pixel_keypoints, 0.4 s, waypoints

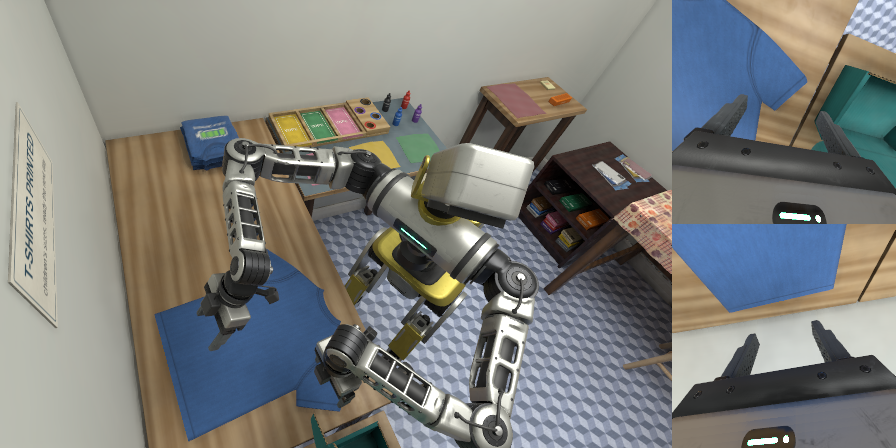R -270 220 830, -54 67 51, 46 74 -48, 74. L -11 348 873, -15 61 78, 47 74 -49, 97. Base. Camera 1028, 15 -61 -78

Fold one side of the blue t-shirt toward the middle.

R393657517364675513376729518 L500711525502766529483707517
